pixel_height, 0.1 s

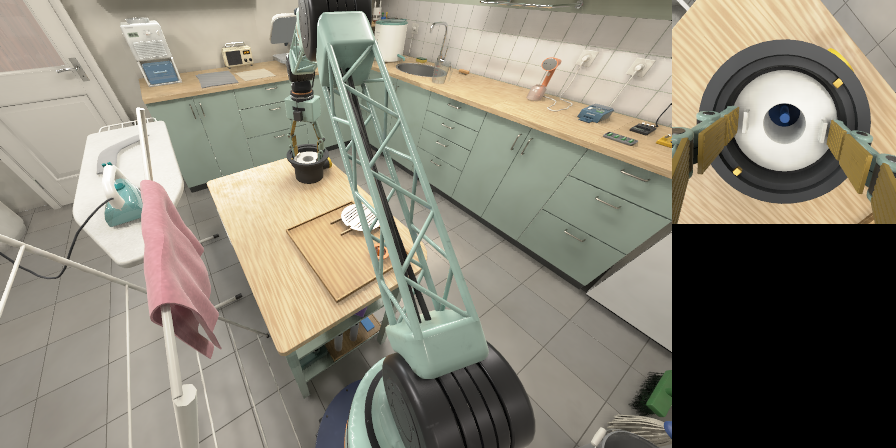R -130 568 1024, 0 100 0, 94 0 -34, 110. Camera 687, 0 71 71, 100 0 0

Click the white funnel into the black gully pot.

R306151125500500500500
